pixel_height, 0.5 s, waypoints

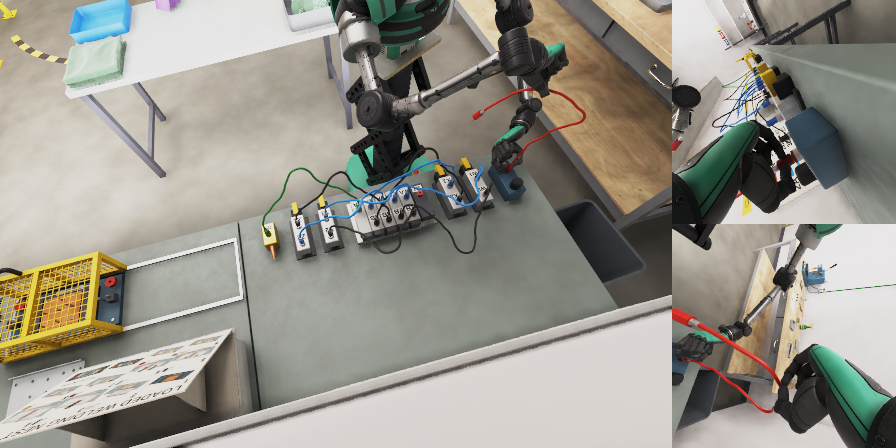R 442 568 617, 65 74 -20, 30 -1 95, 0, tips 17 38 108, 19 53 109, 7 46 62, -10 43 56, -22 42 51. L 492 911 643, 10 22 -97, 99 -5 10, 2, tips 18 -34 106, 18 -57 108, 7 -45 62, -11 -43 56, -22 -41 51. Base. Camera 992, -8 89 45, 100 9 0

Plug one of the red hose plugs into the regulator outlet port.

R547088424t501510494i502491494m500500500r500500500l500500500 L510166087500500500498t499485490i504516490m500500500r500500500l501501501 B500500500
